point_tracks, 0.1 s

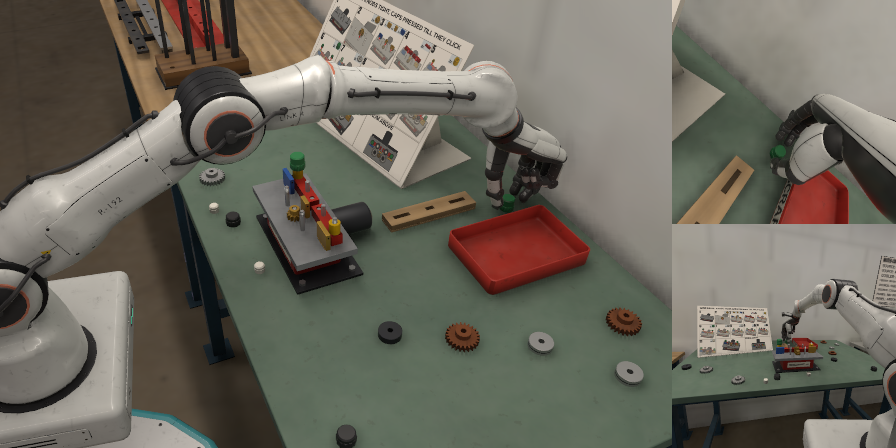R 327 -56 1206, 0 77 64, 84 -34 42, 34, tips 21 39 177, 33 95 179, 9 94 178, -14 57 94, -30 55 85. Base. Camera 755, 0 -77 -64
0: (520.4, 138.7, 1.130)
1: (497.9, 197.9, 1.195)
2: (518.8, 188.5, 1.218)
3: (0.021, 0.039, 0.177)
4: (0.033, 0.095, 0.179)
5: (0.009, 0.094, 0.178)
6: (-0.014, 0.057, 0.094)
7: (-0.030, 0.055, 0.085)
base: (0.000, 0.000, 0.000)

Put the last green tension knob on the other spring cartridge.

0: (520.1, 139.8, 1.131)
1: (497.8, 198.8, 1.196)
2: (518.7, 189.4, 1.219)
4: (0.033, 0.094, 0.179)
